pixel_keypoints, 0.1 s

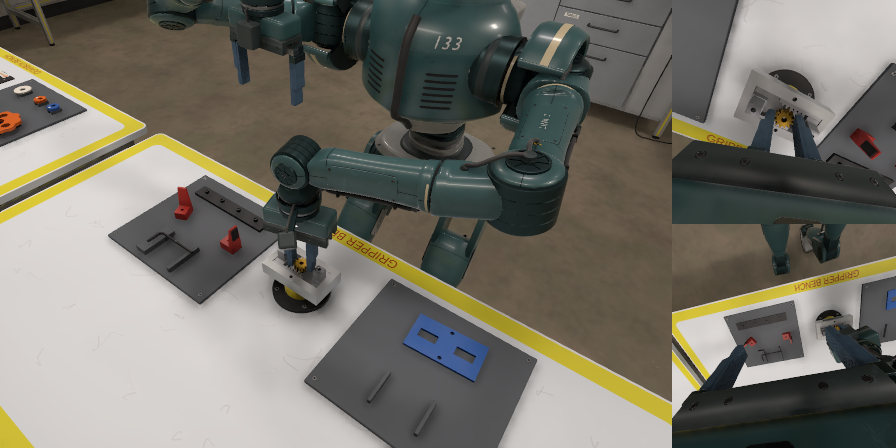R -113 -233 758, -3 73 68, 80 42 -42, 110. L -60 64 781, -2 73 68, -93 -26 25, 26. Base. Camera 1459, 3 -73 -68

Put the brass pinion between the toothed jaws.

L463477500459551496470557504
